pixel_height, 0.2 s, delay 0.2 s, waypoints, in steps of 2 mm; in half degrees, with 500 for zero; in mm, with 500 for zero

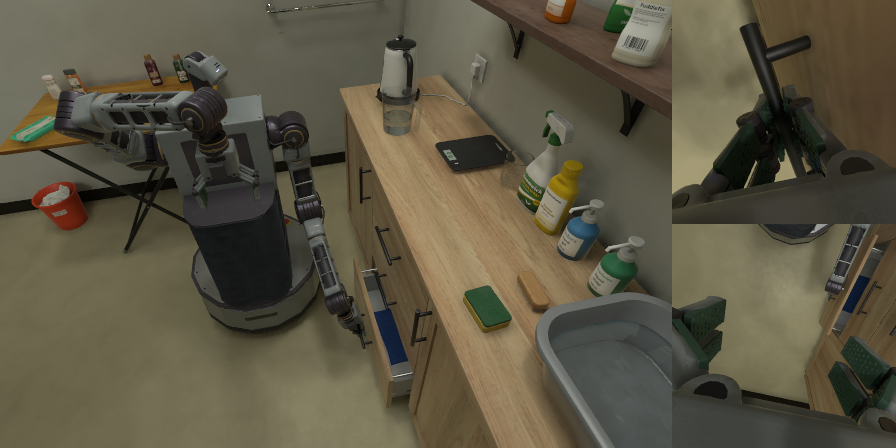R -287 582 706, 0 100 0, 98 0 18, 112. L 20 1400 822, 35 93 6, 92 -36 17, 10. Camera 1578, -4 69 72, 100 6 0

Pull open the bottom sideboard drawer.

R231198498500500500501 L337334089498500511490
